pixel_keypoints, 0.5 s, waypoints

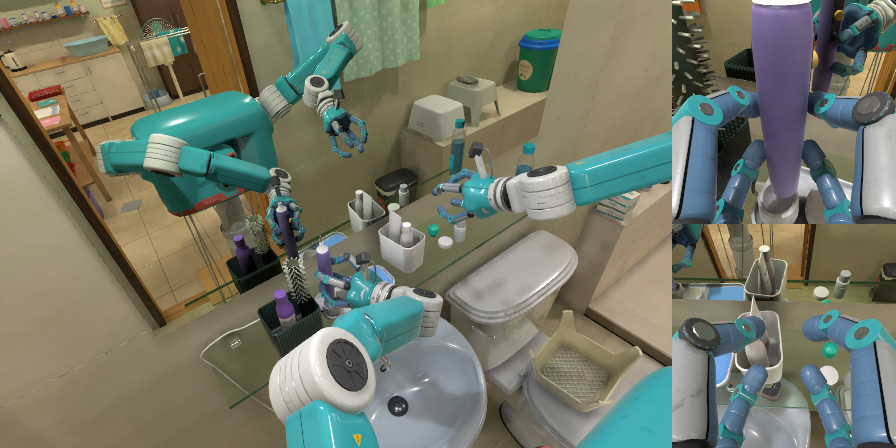R 227 -55 768, -46 -3 88, 83 33 45, 40, tips 0 -26 123, 26 0 123, 0 27 123, -27 0 123. L -18 108 786, -79 -22 58, 28 -96 2, 40, tips 0 28 122, 26 0 122, 0 -25 123, -25 0 123. Camera 679, -12 -78 -62

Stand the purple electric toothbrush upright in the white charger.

R658455500598449498620467501t500500500i500500500m500500500r500500500 L537605494492564498487596498t500489497i485502494m501515495r515502494
